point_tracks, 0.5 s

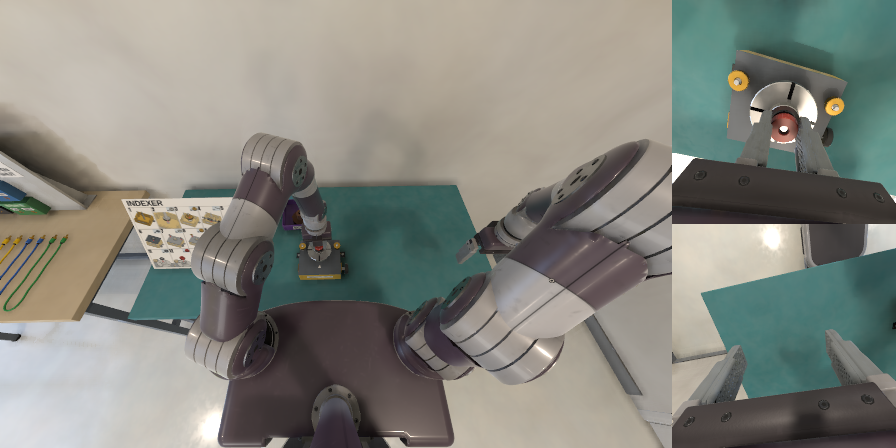R 391 91 610, 0 54 84, -100 0 0, 94. L -64 78 828, 0 54 84, 99 -9 5, 30. Base. Head 0 57. Camera 867, 0 -54 -84
0: (507.2, 234.7, 0.509)
1: (499.5, 256.5, 0.610)
2: (457.7, 256.6, 0.610)
10: (315.3, 227.1, 0.727)
11: (324.5, 243.4, 0.829)
12: (311.0, 244.7, 0.827)
base: (0.000, 0.000, 0.000)
head: (-0.002, 0.995)

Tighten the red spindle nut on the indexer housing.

0: (507.2, 234.8, 0.509)
1: (499.5, 256.6, 0.610)
2: (457.7, 256.6, 0.610)
10: (315.3, 227.0, 0.726)
11: (326.1, 241.6, 0.833)
12: (309.2, 246.6, 0.822)
